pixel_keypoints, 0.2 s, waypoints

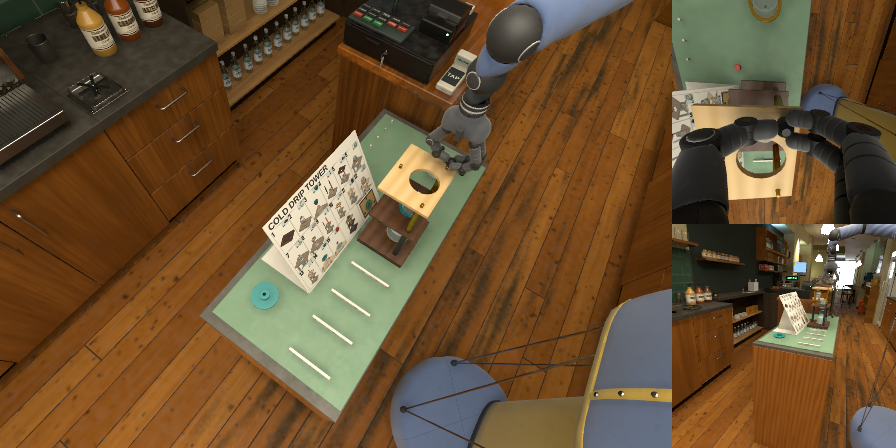R 302 -161 926, 1 52 86, 82 48 -30, 7, tips 0 -18 158, 15 11 160, -15 13 160. Base. Camera 1910, 8 -47 -88

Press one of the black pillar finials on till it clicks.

R626358501609405500615411503t500511494i500492497m500488493
